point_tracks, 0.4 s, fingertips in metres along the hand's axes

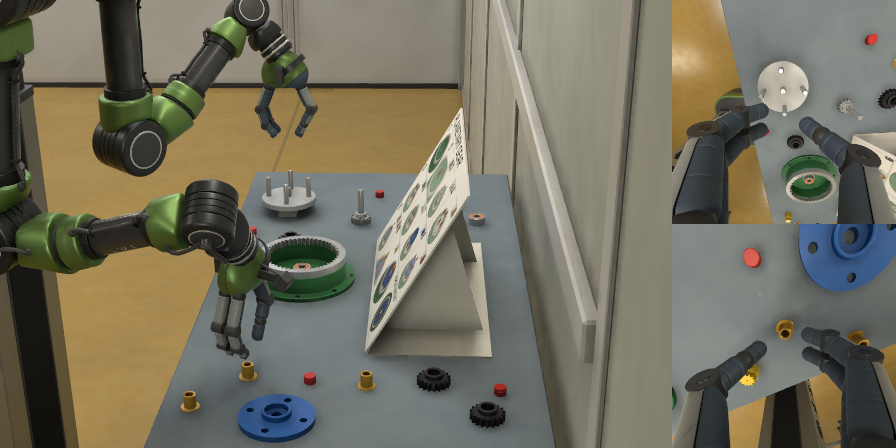R -130 168 1612, 2 92 40, -49 36 -80, 36, tips 0 -27 146, 12 26 146, -12 26 146. L -96 -186 2155, 2 92 40, 97 8 -24, 32, tips 0 25 145, 12 -24 146, -12 -24 146. Base. Camera 852, -2 -92 -39
0: (242.1, 263.9, 1.564)
1: (256.7, 329.7, 1.635)
2: (235.4, 346.6, 1.590)
3 thumb: (0.000, -0.027, 0.146)
4 index: (0.012, 0.026, 0.146)
5 middle: (-0.012, 0.026, 0.146)
10: (283.7, 67.7, 2.108)
11: (298.9, 128.4, 2.149)
12: (273.3, 126.7, 2.162)
13 thumb: (0.000, 0.025, 0.145)
14 index: (0.012, -0.024, 0.146)
15 middle: (-0.012, -0.024, 0.146)
base: (0.000, 0.000, 0.000)

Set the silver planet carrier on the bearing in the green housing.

0: (242.3, 266.5, 1.566)
1: (257.0, 332.2, 1.636)
2: (235.7, 349.0, 1.592)
10: (283.9, 67.7, 2.108)
11: (299.0, 128.4, 2.150)
12: (273.4, 126.8, 2.162)
